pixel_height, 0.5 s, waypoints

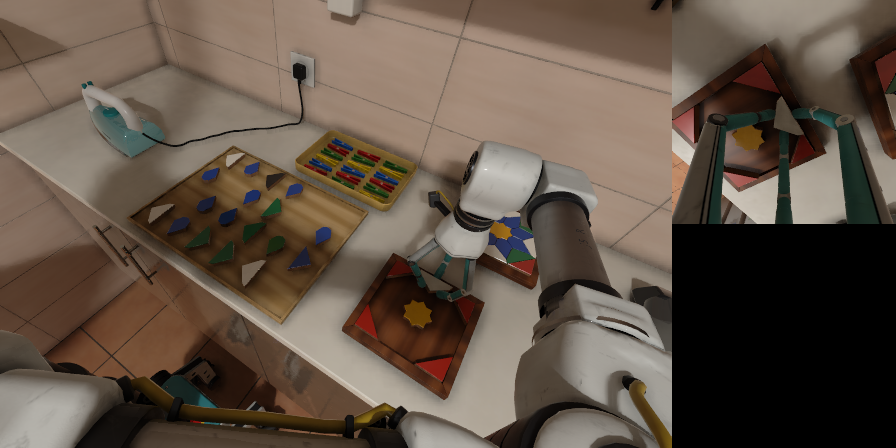R 229 560 321, 0 100 0, 100 0 -8, 29, tips 0 -21 199, 19 10 200, -18 10 199. Base. Camera 598, 4 76 64, 100 -5 0

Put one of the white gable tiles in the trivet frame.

R432284035500499500486t500505499i492496498m507497498 B500500500
